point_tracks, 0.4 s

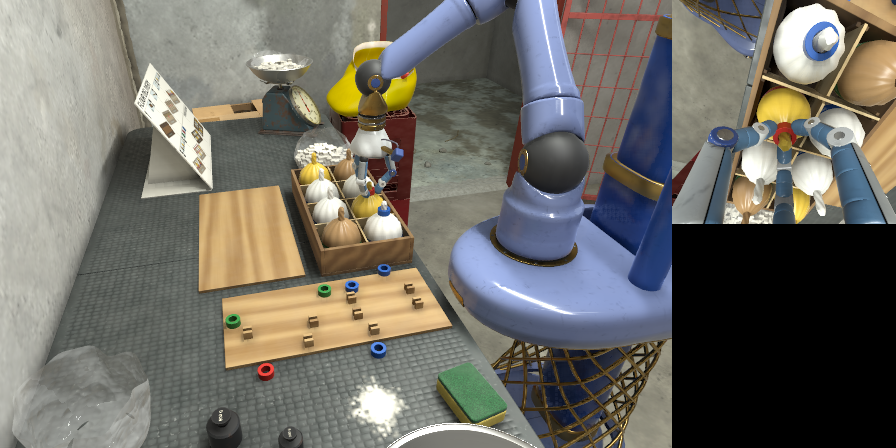R 77 -82 1098, 1 85 52, -100 4 -5, 20, tips 0 -17 145, 16 9 146, -16 10 145. Base. Camera 632, -1 -85 -53
0: (370.1, 138.5, 1.035)
1: (377.0, 187.3, 1.099)
2: (359.8, 187.9, 1.097)
3: (0.000, -0.017, 0.145)
4: (0.016, 0.009, 0.146)
5: (-0.016, 0.010, 0.145)
base: (0.000, 0.000, 0.000)

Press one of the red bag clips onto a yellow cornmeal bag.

0: (370.5, 135.2, 1.032)
1: (374.3, 184.5, 1.095)
2: (363.4, 184.9, 1.094)
3: (0.000, -0.007, 0.141)
4: (0.000, 0.000, 0.138)
5: (-0.002, 0.004, 0.140)
